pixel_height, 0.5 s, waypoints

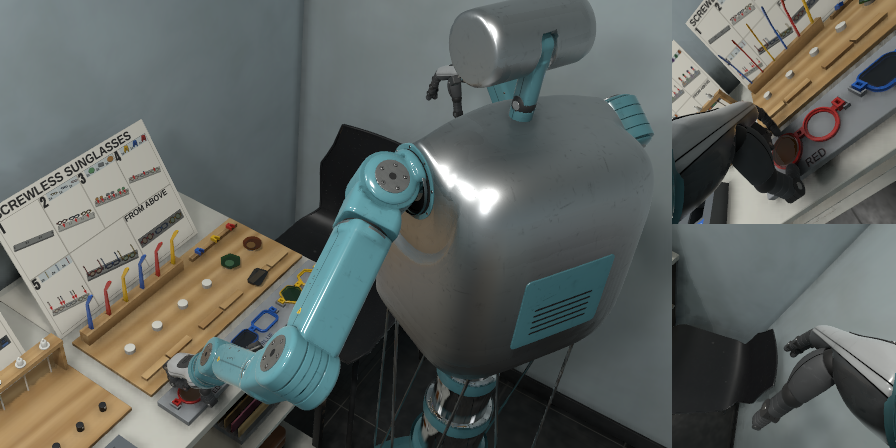R 313 956 1547, 0 100 0, -45 0 89, 96, tips 15 -12 123, 21 106 124, 4 106 125. L -198 1250 938, 2 100 3, 84 0 -55, 33, tips 16 -13 108, 16 -79 108, 6 -44 67. Base. Camera 1264, 4 65 76, 100 -7 0

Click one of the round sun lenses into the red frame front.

R444107309 L190390023500500500498t500498500i500500500m500500507 B500500500
